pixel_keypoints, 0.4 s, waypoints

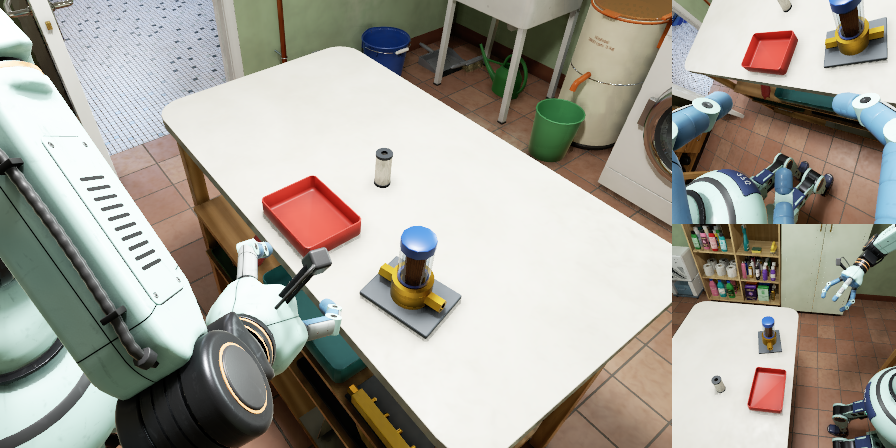R -63 83 576, 10 -13 99, 32 94 9, 91, tips 0 -55 147, 46 26 147, -46 26 147. Camera 720, -1 -70 -71

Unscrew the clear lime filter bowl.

R519533582507497591484620530t500504500i497499500m503499500
